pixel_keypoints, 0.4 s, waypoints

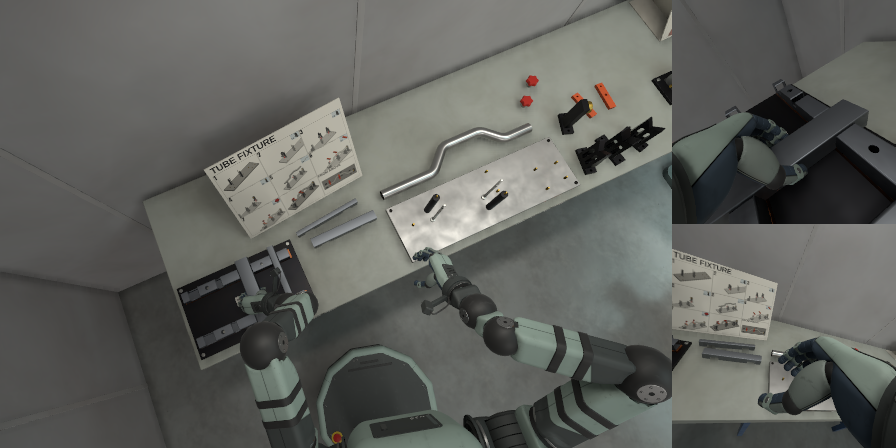R 196 110 959, -44 20 88, 6 -97 24, 47, tips 12 10 105, 18 69 105, 3 69 106, -11 69 102. L -246 206 1202, -15 -17 97, 94 -34 8, 35, tips 13 -16 104, 17 -64 105, 4 -63 105, -11 -62 102. Base. Camera 1258, -1 -26 -97

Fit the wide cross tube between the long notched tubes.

R615559500580590499580545501t500500500r500500500 L415623501428595501408607500t500503500i500498500m500498500r500499500 B500500500
